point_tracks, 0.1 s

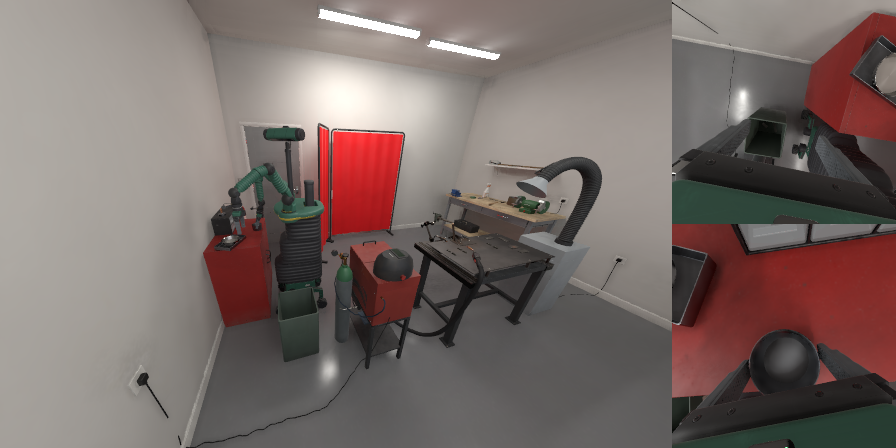R -852 16 1977, -30 92 26, -40 -37 84, 110. L -676 36 1317, -2 92 39, -23 -39 89, 110. Base. Camera 850, 2 -92 -39
0: (257.9, 214.1, 1.947)
1: (255.9, 226.8, 1.923)
2: (255.5, 222.3, 2.032)
10: (237.4, 212.3, 1.271)
11: (242.5, 224.5, 1.376)
12: (238.3, 232.0, 1.259)
base: (0.000, 0.000, 0.000)

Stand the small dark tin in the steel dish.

0: (257.8, 214.3, 1.947)
1: (255.8, 227.0, 1.923)
2: (255.4, 222.5, 2.032)
10: (237.4, 212.3, 1.270)
11: (242.5, 224.5, 1.375)
12: (238.3, 232.0, 1.259)
